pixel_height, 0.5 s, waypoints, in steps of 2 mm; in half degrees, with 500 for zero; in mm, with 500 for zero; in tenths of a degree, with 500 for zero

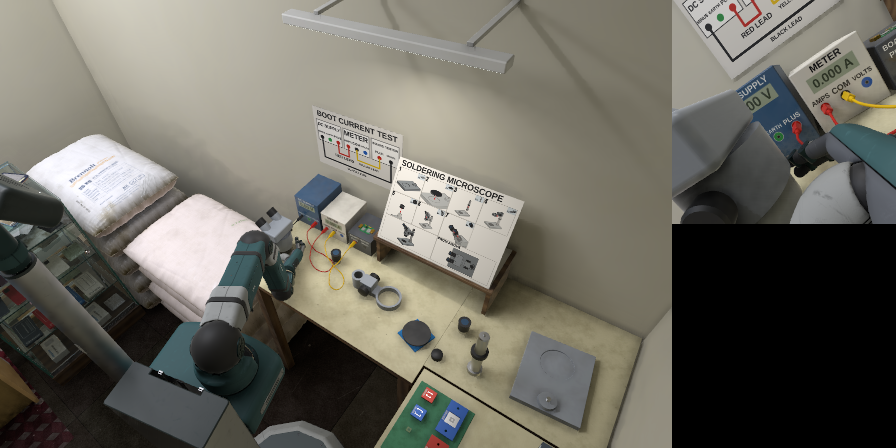R -325 1297 1135, -53 23 82, 84 0 54, 96, tips 15 -12 123, 21 106 124, 4 107 125. Base. Camera 2156, -7 72 69, 100 9 0

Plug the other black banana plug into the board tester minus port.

R283244430500499500500t500500500i500500500m500499500 B500500500
